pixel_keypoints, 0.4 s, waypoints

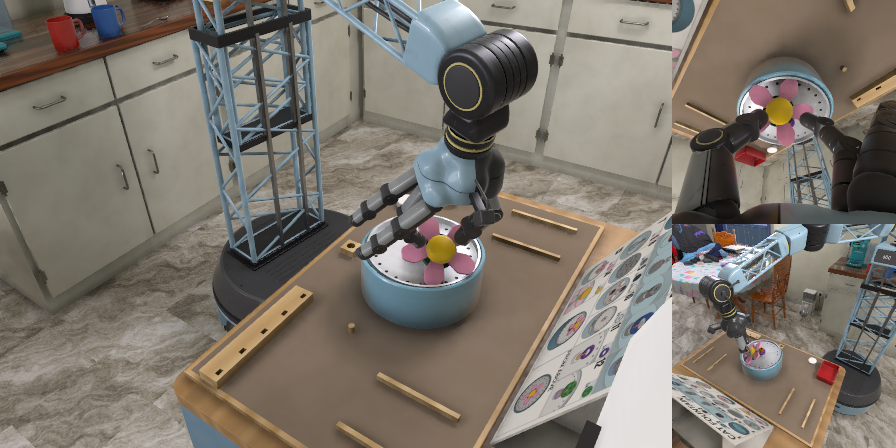R 157 16 825, -4 66 75, -99 6 -11, 42, tips 0 -34 176, 30 122 159, 0 32 178, -30 125 157. Camera 666, -4 -82 -58

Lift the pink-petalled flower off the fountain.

R614434494623511500578515503t500498500i500503497m500502500r500501500
